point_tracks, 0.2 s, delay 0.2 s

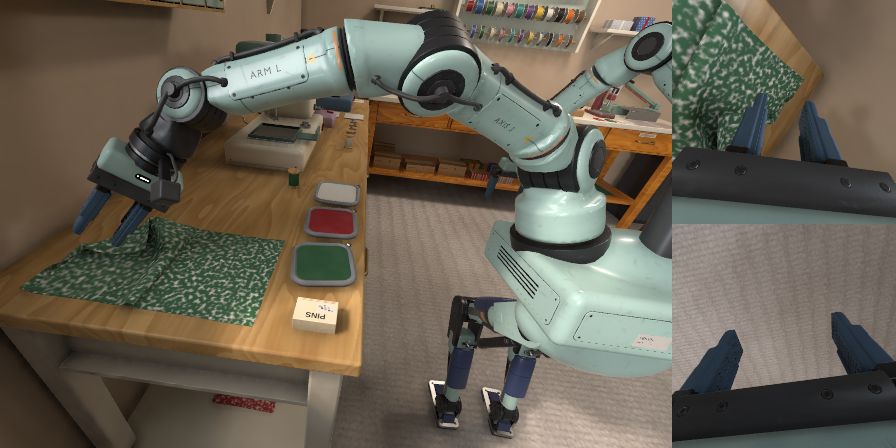R 571 -98 1034, -9 83 55, -99 -13 3, 94. L -329 7 427, -66 73 17, -63 -41 -66, 35. Camera 1118, 9 -83 -55
0: (517.7, 160.9, 0.969)
1: (519.9, 196.3, 1.033)
2: (486.1, 192.1, 1.036)
10: (148.3, 162.3, 0.407)
11: (77.4, 219.5, 0.409)
12: (122.3, 235.3, 0.445)

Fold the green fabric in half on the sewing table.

0: (517.7, 160.8, 0.969)
1: (519.9, 196.2, 1.033)
2: (486.1, 192.1, 1.036)
10: (160.6, 163.1, 0.389)
11: (103.6, 238.8, 0.393)
12: (151.8, 242.1, 0.440)
